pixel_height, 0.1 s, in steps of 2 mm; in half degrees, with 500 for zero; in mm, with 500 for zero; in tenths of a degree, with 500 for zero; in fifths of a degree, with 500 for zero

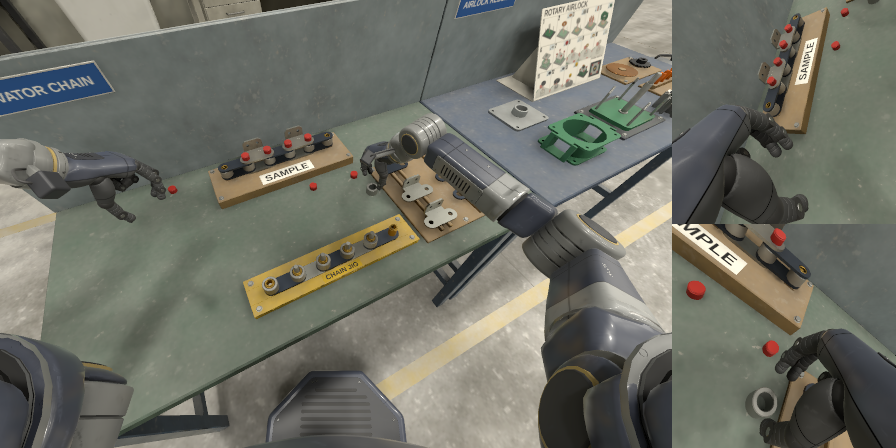R 105 528 534, 0 100 0, -43 0 90, 49, tips 15 15 124, 24 79 125, 6 79 125, -10 40 66, -22 39 60. L -368 392 327, 0 100 0, -43 0 -90, 49, tips 15 -15 124, 24 -79 126, 6 -79 126, -10 -40 66, -21 -39 60. Base. Head 0 54. Camera 1435, 0 81 58, 100 0 0

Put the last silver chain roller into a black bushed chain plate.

R372182443500500500500t500500500i499500500m500500500r500500499l501500499 L142203521500500500501t500500500i500500500m500500500r500500500l500499500
